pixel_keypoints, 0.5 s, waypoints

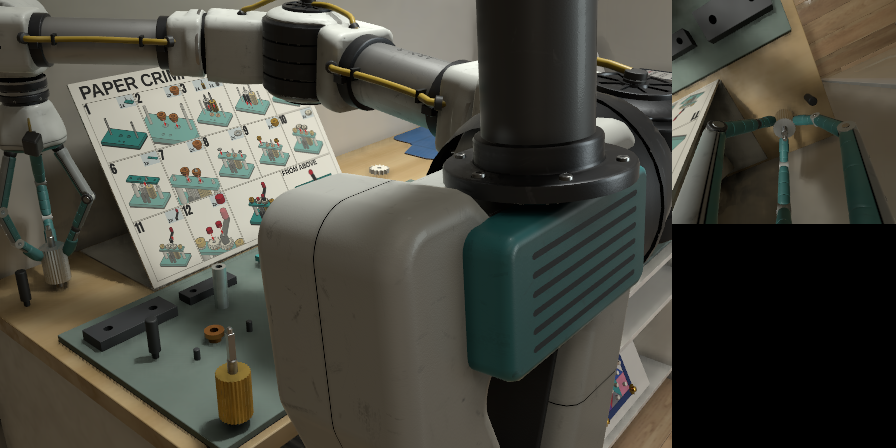R -387 31 991, 1 91 41, -99 -4 11, 29, tips 0 -20 199, 19 11 199, -18 11 199. Base. Camera 485, -1 -92 -40

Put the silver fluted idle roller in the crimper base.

R285380411312516422284518410t500509497i488493496m513493495 B500499500
